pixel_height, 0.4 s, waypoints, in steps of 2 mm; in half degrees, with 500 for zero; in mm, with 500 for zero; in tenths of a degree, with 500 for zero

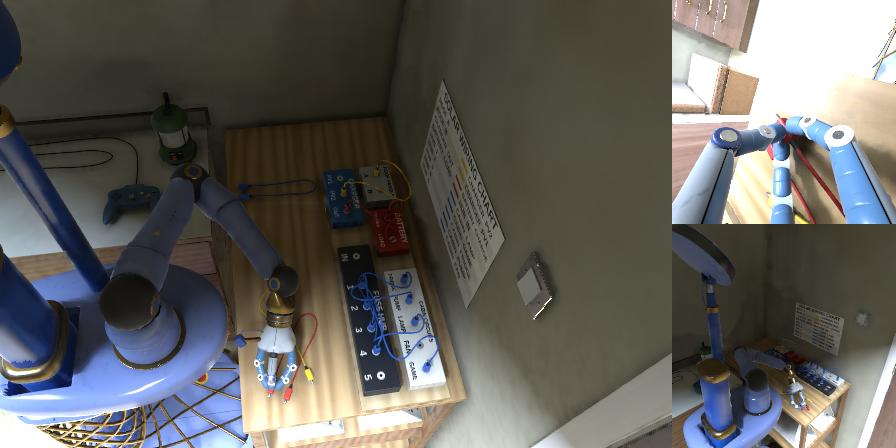R -95 1291 416, -8 69 -72, 8 72 69, 6, tips 0 -7 143, 13 4 146, -12 4 146. Base. Camera 2098, 3 83 56, 100 -4 0

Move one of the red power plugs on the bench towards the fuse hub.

R271378420500500500494t500508496i476491485m523491485 B500500500
